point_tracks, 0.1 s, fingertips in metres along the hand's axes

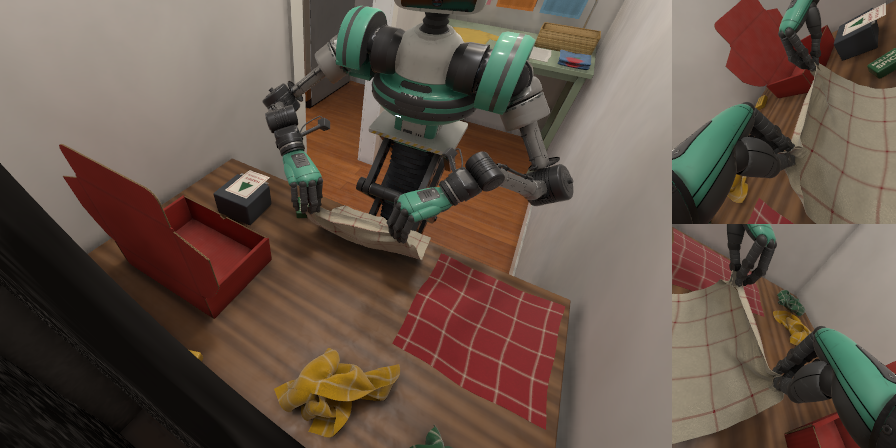R -54 -42 821, 7 85 51, 45 43 -78, 0, tips 14 40 124, 22 52 126, 4 52 126, -13 47 122, -28 49 109. L 141 14 772, -29 72 63, 94 9 33, 0, tips 14 -39 125, 22 -51 126, 4 -50 126, -12 -47 122, -28 -49 109. Base. Camera 694, 4 -71 -70
0: (307.1, 159.2, 0.759)
1: (311.2, 204.2, 0.829)
2: (314.4, 207.4, 0.813)
3 thumb: (0.014, 0.040, 0.124)
4 index: (0.022, 0.052, 0.126)
5 middle: (0.004, 0.052, 0.126)
6 ring: (-0.013, 0.047, 0.122)
7 little: (-0.028, 0.049, 0.109)
10: (419.7, 188.4, 0.696)
11: (399.9, 229.4, 0.775)
12: (392.3, 228.7, 0.768)
13 thumb: (0.014, -0.039, 0.125)
14 index: (0.022, -0.051, 0.126)
15 middle: (0.004, -0.050, 0.126)
16 ring: (-0.012, -0.047, 0.122)
17 little: (-0.028, -0.049, 0.109)
base: (0.000, 0.000, 0.000)

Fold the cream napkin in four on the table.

0: (303.6, 164.1, 0.746)
1: (308.0, 209.7, 0.815)
2: (311.0, 213.0, 0.799)
3 thumb: (0.016, 0.051, 0.121)
4 index: (0.021, 0.044, 0.123)
5 middle: (0.004, 0.049, 0.124)
6 ring: (-0.013, 0.048, 0.122)
10: (419.4, 190.0, 0.693)
11: (399.6, 231.7, 0.770)
12: (392.2, 231.4, 0.763)
13 thumb: (0.016, -0.053, 0.121)
14 index: (0.020, -0.042, 0.123)
15 middle: (0.004, -0.046, 0.124)
